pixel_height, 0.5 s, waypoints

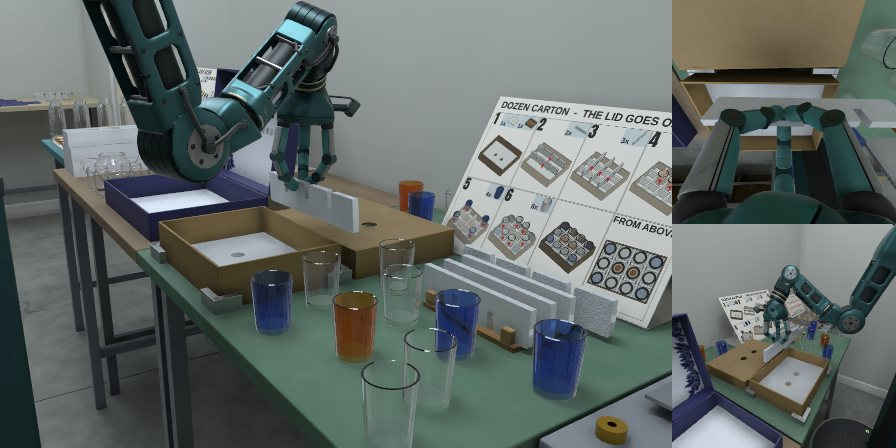R -53 219 997, -5 100 -7, 7 -6 -100, 6, tips 0 -9 149, 7 4 149, -15 9 152. Base. Camera 363, 0 28 96, 100 0 0

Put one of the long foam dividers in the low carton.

R256191120499500501494t500504498i494497496m515492492 B500500500
